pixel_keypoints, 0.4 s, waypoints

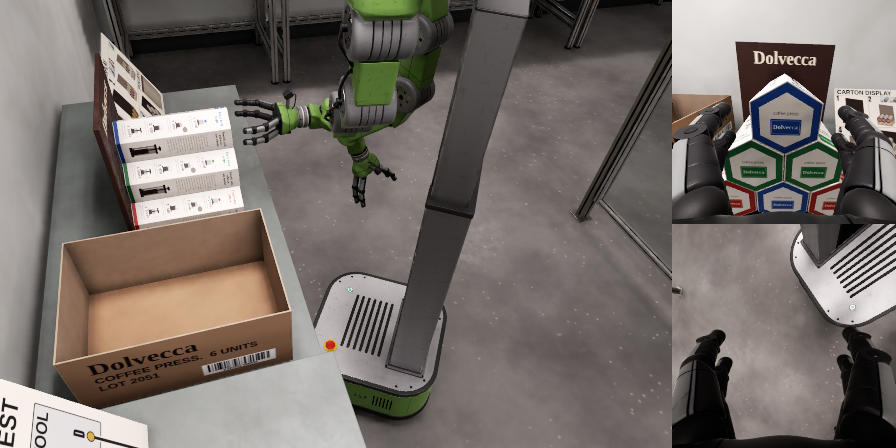R 136 -123 1793, 36 66 66, -74 63 -23, 126, tips 18 -74 147, 18 74 147, -18 74 147, -18 -74 147. L -254 -281 1419, -95 14 -28, -29 -70 65, 120, tips 18 69 147, 18 -68 147, -18 -68 147, -18 68 147. Base. Camera 1821, 5 -70 -72

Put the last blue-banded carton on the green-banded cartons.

R527408500553427500523465500i500500500m500500500r500500500 L469317488421301489433346484t500500500i500500500m500500500r500500500 B500500500
